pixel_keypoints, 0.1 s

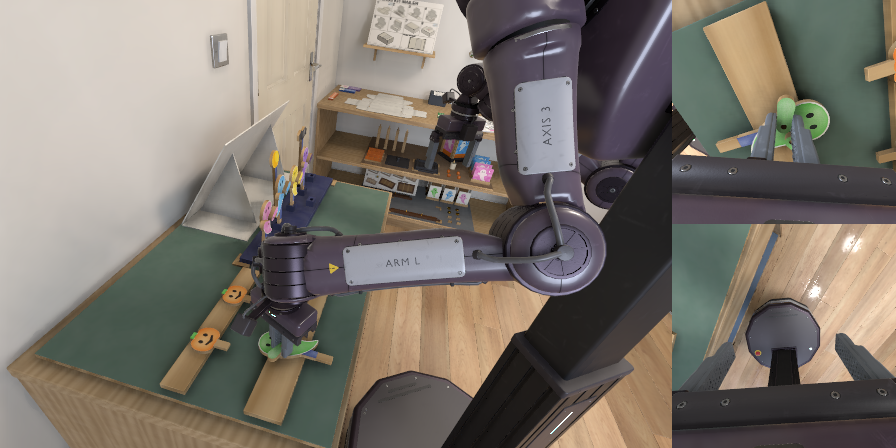R 297 -162 894, -11 82 57, 94 -10 33, 110. L -98 220 614, -11 81 57, -78 -43 45, 15. Base. Camera 1383, 11 -81 -57

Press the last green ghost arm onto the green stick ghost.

R625340500590409500630406500 L446613503441675497448685508 B500500500
